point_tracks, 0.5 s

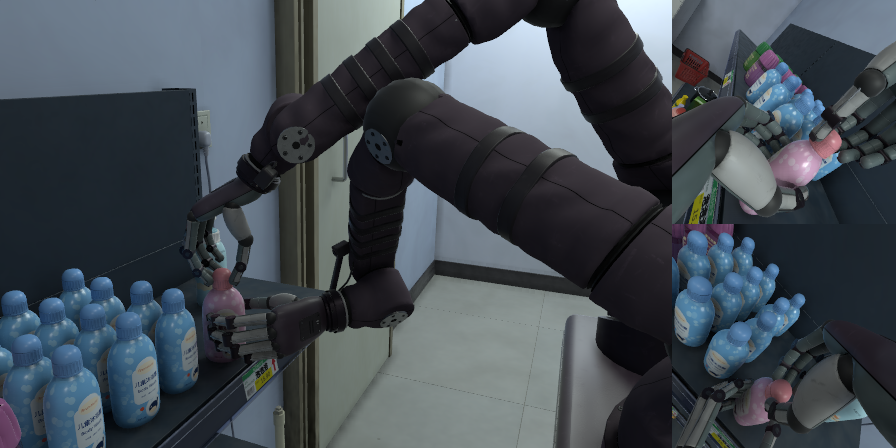R -169 76 827, -1 96 27, -99 -4 11, 22, tips 15 23 139, 21 59 141, 4 61 141, -12 54 136, -27 57 121. L -167 135 845, -95 2 31, 30 -25 92, 45, tips 16 -10 140, 21 -70 141, 4 -70 140, -13 -69 136, -27 -67 121. Camera 1353, 0 -96 -27
0: (216.5, 195.4, 0.795)
1: (233.9, 275.6, 0.824)
2: (206.5, 274.1, 0.829)
3: (0.015, 0.023, 0.139)
4: (0.021, 0.059, 0.141)
5: (0.004, 0.061, 0.141)
6: (-0.012, 0.054, 0.136)
7: (-0.027, 0.057, 0.121)
10: (297.8, 315.3, 0.807)
11: (234.0, 304.2, 0.875)
12: (213.2, 321.3, 0.815)
13: (0.016, -0.010, 0.140)
14: (0.021, -0.070, 0.141)
15: (0.004, -0.070, 0.140)
16: (-0.013, -0.069, 0.136)
17: (-0.027, -0.067, 0.121)

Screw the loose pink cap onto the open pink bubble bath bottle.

0: (216.4, 195.3, 0.795)
1: (240.6, 275.8, 0.824)
2: (200.1, 273.8, 0.830)
3: (0.015, 0.014, 0.139)
4: (0.021, 0.071, 0.140)
5: (0.004, 0.072, 0.140)
6: (-0.012, 0.067, 0.136)
7: (-0.027, 0.072, 0.121)
10: (297.3, 315.3, 0.807)
11: (231.2, 306.1, 0.868)
12: (215.2, 319.3, 0.822)
13: (0.016, -0.029, 0.137)
14: (0.021, -0.059, 0.138)
15: (0.004, -0.063, 0.138)
16: (-0.012, -0.066, 0.135)
17: (-0.027, -0.066, 0.121)
